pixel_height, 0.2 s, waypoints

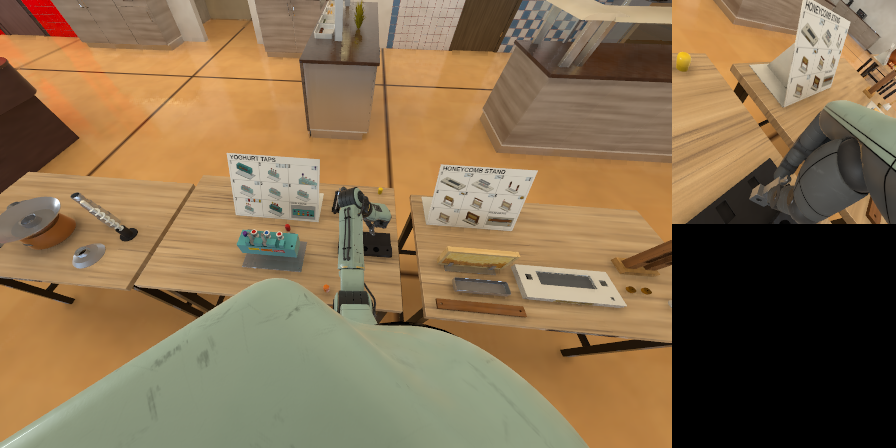R 162 787 545, 0 100 0, 95 0 31, 0, tips 19 43 148, 22 68 150, 8 52 79, -14 50 70. Base. Head 53 55. Camera 902, 0 82 57, 100 0 0

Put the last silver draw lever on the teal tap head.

R370223128501482500500t502518494i503482493m500500499r500501498 B500500500 E499500
